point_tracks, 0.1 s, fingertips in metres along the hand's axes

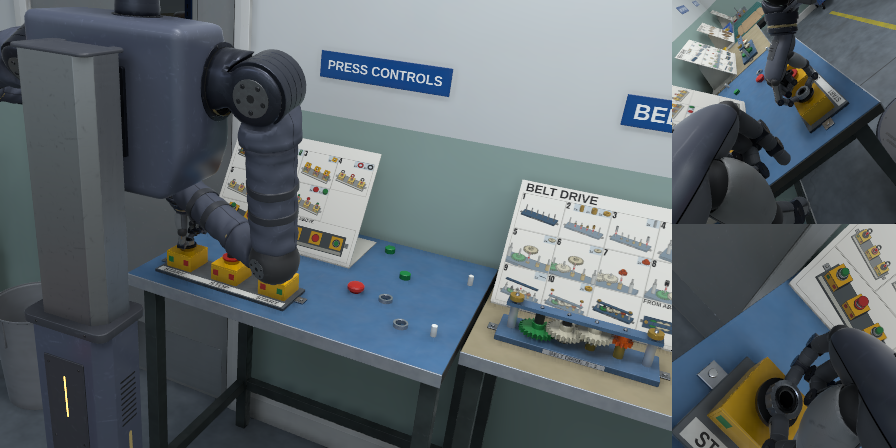R -350 49 1506, -9 92 38, 17 -36 92, 16, tips 17 25 107, 17 67 108, 7 45 63, -10 43 56, -22 41 51. L -567 -130 1598, 14 96 25, -85 -1 53, 19, tips 15 -23 125, 15 -70 125, 6 -43 74, -10 -41 66, -22 -39 59. Camera 700, 8 -92 -38
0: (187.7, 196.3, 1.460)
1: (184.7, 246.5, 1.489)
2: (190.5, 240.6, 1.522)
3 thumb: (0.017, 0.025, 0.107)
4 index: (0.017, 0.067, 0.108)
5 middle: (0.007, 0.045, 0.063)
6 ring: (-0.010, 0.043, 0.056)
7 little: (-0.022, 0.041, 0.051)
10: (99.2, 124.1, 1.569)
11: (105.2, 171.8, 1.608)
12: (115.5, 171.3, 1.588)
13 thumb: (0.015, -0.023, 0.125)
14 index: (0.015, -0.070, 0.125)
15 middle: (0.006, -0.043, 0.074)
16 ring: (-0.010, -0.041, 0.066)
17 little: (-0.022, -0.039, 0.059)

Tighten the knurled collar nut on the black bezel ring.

0: (187.5, 195.7, 1.461)
1: (185.3, 244.7, 1.496)
2: (189.8, 241.5, 1.515)
3 thumb: (0.017, 0.033, 0.103)
4 index: (0.018, 0.058, 0.104)
5 middle: (0.006, 0.045, 0.064)
10: (99.1, 124.1, 1.569)
11: (105.1, 171.8, 1.609)
12: (115.4, 171.3, 1.588)
16 ring: (-0.010, -0.040, 0.065)
17 little: (-0.021, -0.039, 0.059)
